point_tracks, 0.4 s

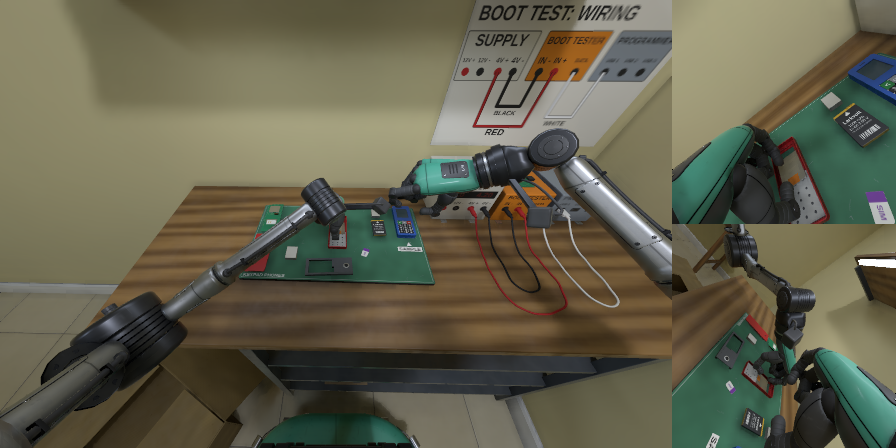R 147 -29 460, -26 44 86, -96 -23 -17, 26, tips 17 18 107, 16 75 108, 6 43 74, -9 40 66, -21 39 60. L 0 13 589, 2 66 76, -2 76 -65, 11, tips 17 -29 106, 18 -65 107, 6 -44 74, -10 -40 66, -22 -39 59. Base. Head 0 36. Camera 454, 0 -70 -72
0: (447.4, 171.9, 0.357)
1: (416.7, 211.6, 0.464)
2: (396.7, 206.1, 0.456)
3: (0.017, 0.018, 0.107)
4: (0.016, 0.075, 0.108)
5: (0.006, 0.043, 0.074)
6: (-0.009, 0.040, 0.066)
7: (-0.021, 0.039, 0.060)
10: (334.3, 193.3, 0.498)
11: (335.0, 232.4, 0.579)
12: (335.3, 223.3, 0.599)
13: (0.017, -0.029, 0.106)
14: (0.018, -0.065, 0.107)
15: (0.006, -0.044, 0.074)
16: (-0.010, -0.040, 0.066)
17: (-0.022, -0.039, 0.059)
base: (0.000, 0.000, 0.000)
head: (0.000, 0.627)

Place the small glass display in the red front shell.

0: (447.5, 172.1, 0.357)
1: (416.8, 211.7, 0.464)
2: (396.8, 206.3, 0.456)
3: (0.016, 0.018, 0.107)
6: (-0.010, 0.040, 0.066)
7: (-0.021, 0.040, 0.059)
10: (334.8, 197.6, 0.506)
11: (334.9, 235.6, 0.587)
12: (335.3, 226.5, 0.607)
13: (0.017, -0.029, 0.107)
14: (0.017, -0.066, 0.107)
17: (-0.021, -0.039, 0.059)
